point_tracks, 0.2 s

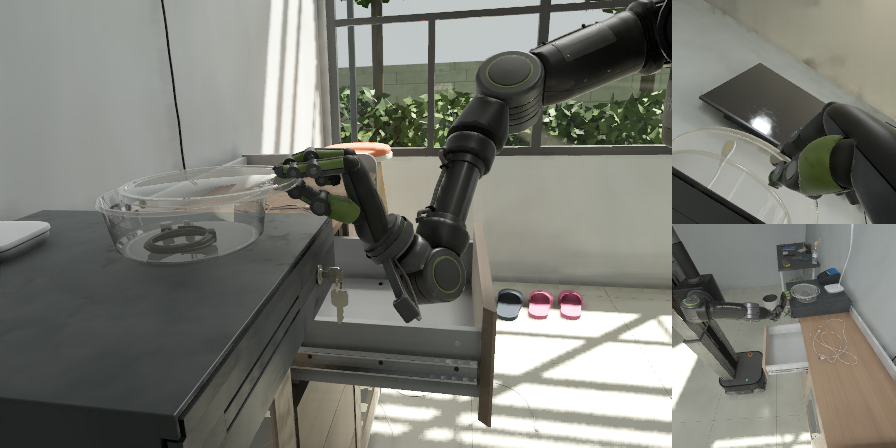R -54 -51 549, -99 -10 -8, 12 -94 -31, 0, tips 15 43 113, 24 58 112, 6 56 115, -12 48 55, -26 46 51. Camera 409, -4 -96 -29
0: (393.4, 188.7, 0.558)
1: (284.7, 185.5, 0.552)
2: (286.4, 167.7, 0.546)
3: (0.015, 0.043, 0.113)
4: (0.024, 0.058, 0.112)
5: (0.006, 0.056, 0.115)
6: (-0.012, 0.048, 0.055)
7: (-0.026, 0.046, 0.051)

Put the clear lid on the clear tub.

0: (393.3, 188.6, 0.558)
1: (284.6, 185.5, 0.552)
2: (286.3, 167.7, 0.546)
3: (0.015, 0.042, 0.113)
4: (0.024, 0.059, 0.112)
5: (0.006, 0.057, 0.115)
7: (-0.026, 0.045, 0.051)
